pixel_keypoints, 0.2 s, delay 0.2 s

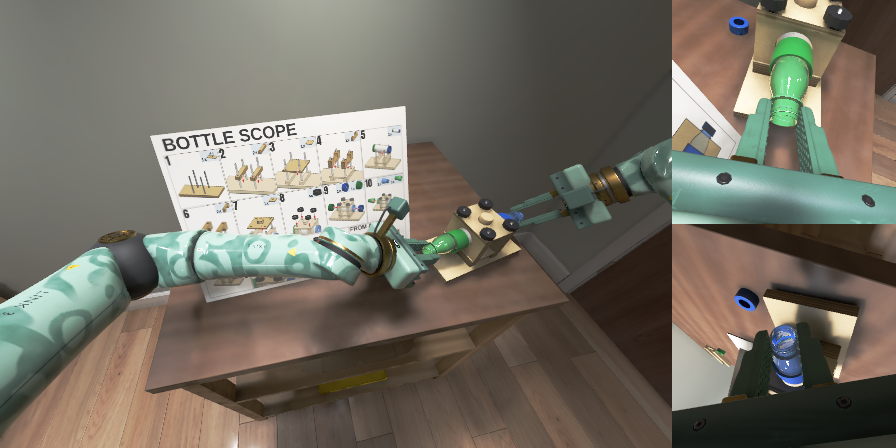R 396 -18 544, -64 36 68, 35 92 -16, 23. L 173 54 485, 81 4 58, 41 67 -61, 23. Base. Head 3 48. Camera 1221, 0 -67 -74

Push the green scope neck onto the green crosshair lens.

R757449500679475499686498501 L550533481596549499584527492 B500500500
